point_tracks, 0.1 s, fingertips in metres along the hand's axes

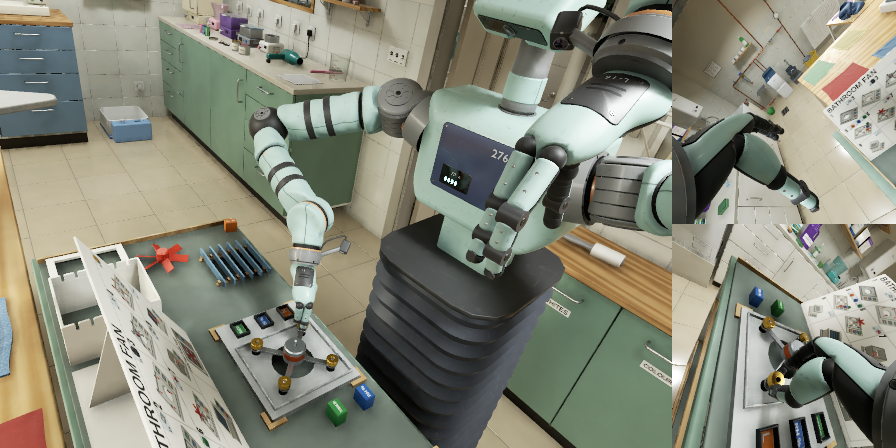R -65 191 859, -14 85 51, -5 51 -86, 5, tips 11 28 104, 14 53 105, 6 37 53. L 131 6 309, -14 85 50, 75 -24 62, 81, tips 13 10 103, 18 -89 104, 3 -90 105. Base. Camera 1512, 14 -85 -51
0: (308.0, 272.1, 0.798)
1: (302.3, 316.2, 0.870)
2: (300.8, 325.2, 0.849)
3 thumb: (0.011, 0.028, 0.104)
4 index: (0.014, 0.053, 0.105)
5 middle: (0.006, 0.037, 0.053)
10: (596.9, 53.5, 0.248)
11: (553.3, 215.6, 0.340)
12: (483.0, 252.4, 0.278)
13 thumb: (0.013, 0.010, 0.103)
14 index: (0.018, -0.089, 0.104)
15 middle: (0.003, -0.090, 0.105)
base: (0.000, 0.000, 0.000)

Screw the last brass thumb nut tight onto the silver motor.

0: (308.2, 271.6, 0.799)
1: (303.2, 317.0, 0.868)
2: (299.5, 323.5, 0.852)
3 thumb: (0.019, 0.056, 0.090)
4 index: (0.018, 0.025, 0.090)
10: (595.3, 53.6, 0.248)
11: (552.4, 215.7, 0.340)
12: (481.9, 252.6, 0.278)
